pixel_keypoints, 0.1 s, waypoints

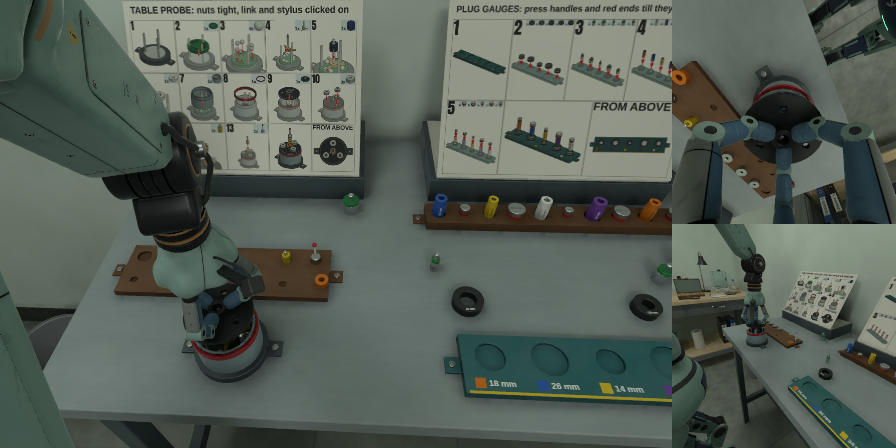R -157 116 572, 4 71 70, -89 35 -30, 18, tips 0 -19 132, 15 9 131, -14 8 131. Base. Camera 1467, -2 -69 -72

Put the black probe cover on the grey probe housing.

R356541503390625499373636506t500514490i481488484m518490485 B500500500
